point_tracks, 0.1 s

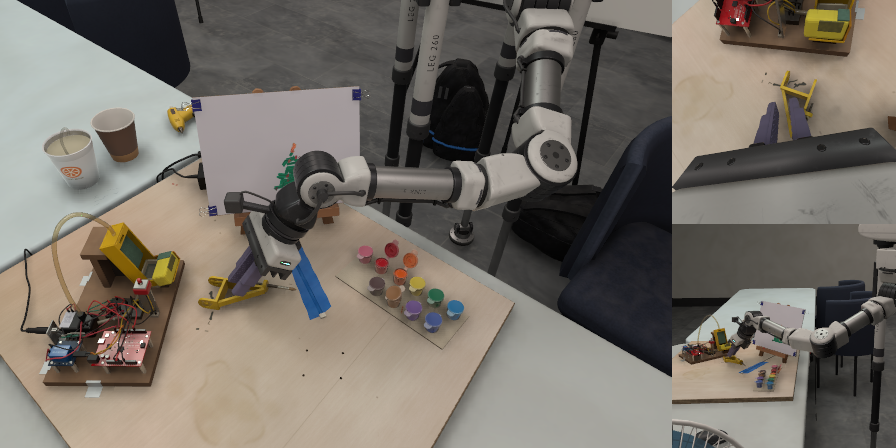R -155 93 809, -58 70 41, -36 -68 64, 17. Camera 694, 1 -70 -71
0: (278.3, 229.2, 0.760)
1: (240.7, 290.2, 0.797)
2: (235.2, 272.9, 0.821)

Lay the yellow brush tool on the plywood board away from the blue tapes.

0: (274.5, 240.1, 0.772)
1: (237.6, 299.8, 0.809)
2: (232.3, 282.5, 0.833)
